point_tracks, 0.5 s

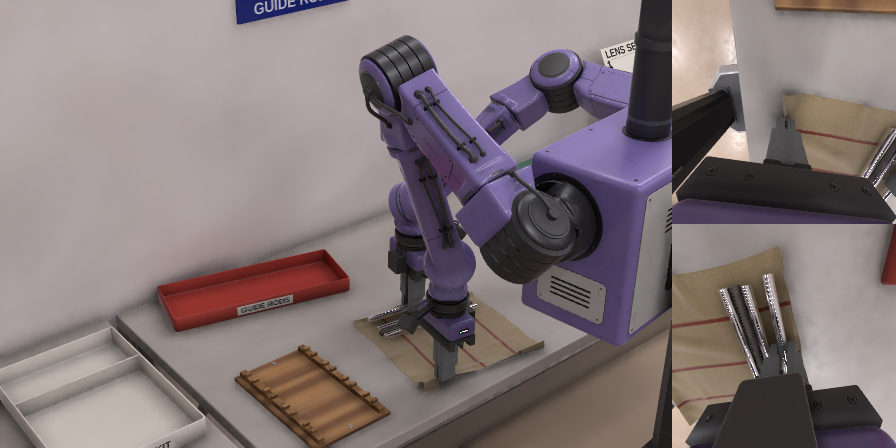R 142 145 1859, 1 89 46, -48 -40 78, 12. L 182 245 1668, 2 88 47, -47 -41 78, 2. Base. Camera 1815, -2 -89 -46
0: (412.8, 244.1, 1.804)
1: (416.0, 304.6, 1.846)
2: (406.7, 296.7, 1.871)
10: (446.2, 309.3, 1.612)
11: (440.2, 366.3, 1.677)
12: (447.4, 373.0, 1.660)
base: (0.000, 0.000, 0.000)

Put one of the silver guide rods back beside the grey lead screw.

0: (420.6, 241.2, 1.780)
1: (423.1, 302.0, 1.824)
2: (414.7, 295.1, 1.846)
10: (446.1, 309.3, 1.612)
11: (439.9, 366.1, 1.677)
12: (447.5, 373.2, 1.659)
